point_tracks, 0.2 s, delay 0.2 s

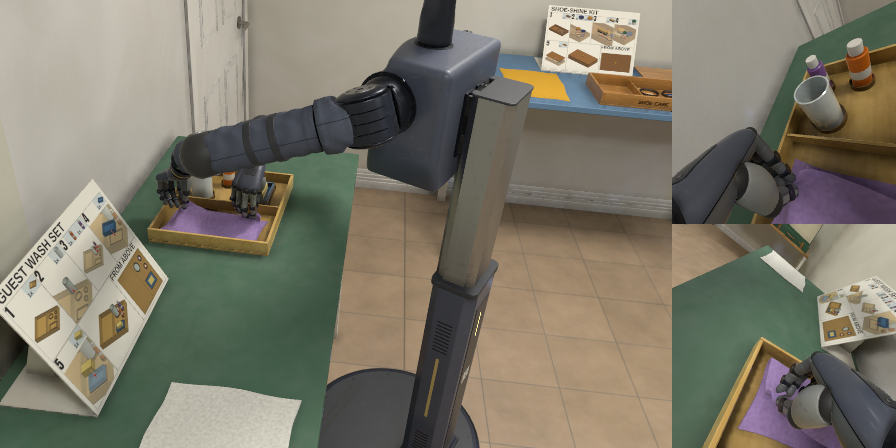R -221 -35 1700, -7 84 54, -25 51 -82, 2, tips 14 48 121, 21 64 125, 4 68 125, -12 61 121, -28 63 109. L -422 -61 1714, -6 84 54, 61 46 -64, 0, tips 16 -30 124, 20 -45 124, 4 -45 125, -13 -47 121, -28 -49 109. Base. Camera 975, 6 -84 -54
0: (253.1, 170.7, 1.635)
1: (254.8, 207.8, 1.709)
2: (251.8, 212.0, 1.691)
3: (0.014, 0.048, 0.121)
4: (0.021, 0.064, 0.125)
5: (0.004, 0.068, 0.125)
6: (-0.012, 0.061, 0.121)
7: (-0.028, 0.063, 0.109)
10: (176.7, 161.4, 1.649)
11: (181.6, 202.3, 1.708)
12: (178.3, 199.0, 1.721)
13: (0.016, -0.030, 0.124)
14: (0.020, -0.045, 0.124)
15: (0.004, -0.045, 0.125)
16: (-0.013, -0.047, 0.121)
17: (-0.028, -0.049, 0.109)
base: (0.000, 0.000, 0.000)

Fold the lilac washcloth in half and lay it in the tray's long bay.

0: (255.3, 172.2, 1.665)
1: (256.6, 208.8, 1.739)
2: (254.0, 212.4, 1.722)
3: (0.017, 0.062, 0.115)
4: (0.021, 0.052, 0.122)
5: (0.005, 0.063, 0.123)
6: (-0.012, 0.062, 0.122)
10: (180.2, 163.3, 1.680)
11: (184.8, 203.3, 1.739)
12: (181.5, 200.1, 1.752)
13: (0.017, -0.054, 0.116)
14: (0.019, -0.035, 0.119)
15: (0.005, -0.041, 0.122)
16: (-0.012, -0.047, 0.122)
